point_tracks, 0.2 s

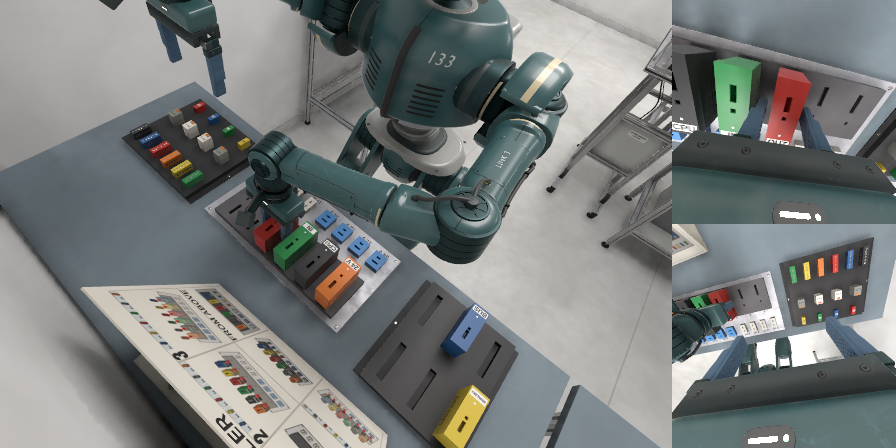R -237 -260 584, -11 53 84, -74 -61 29, 110. L -124 4 721, -12 54 84, -74 -61 29, 46. Base. Camera 668, 11 -53 -84
0: (175.6, -8.5, 0.483)
1: (219.8, 88.4, 0.565)
2: (171.7, 51.5, 0.602)
10: (273.6, 189.4, 0.621)
11: (264.7, 215.4, 0.730)
12: (286.5, 234.7, 0.712)
base: (0.000, 0.000, 0.000)

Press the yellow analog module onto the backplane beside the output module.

0: (175.6, -8.3, 0.483)
1: (219.7, 88.6, 0.565)
2: (171.8, 51.6, 0.603)
10: (273.6, 189.1, 0.621)
11: (264.9, 215.1, 0.731)
12: (286.6, 234.3, 0.712)
